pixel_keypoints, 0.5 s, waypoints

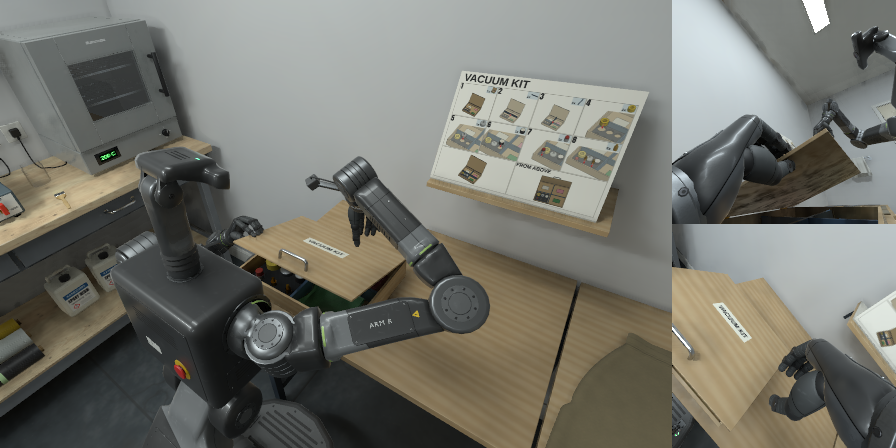R 61 29 925, 1 87 49, 32 -47 82, 37, tips 15 20 125, 21 73 125, 4 73 125, -12 74 122, -28 76 110. L -268 37 1211, 81 31 -49, -12 92 38, 0, tips 16 -36 125, 23 -51 126, 4 -52 125, -12 -52 120, -27 -52 109. Base. Camera 903, -6 -80 -60

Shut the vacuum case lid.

R493443544487512544496501534t500500500i500500500m500500500r500500500l500501500 L394498500418518499418513502t504465484i496519491m501507497r500503499l500501499 B500500500
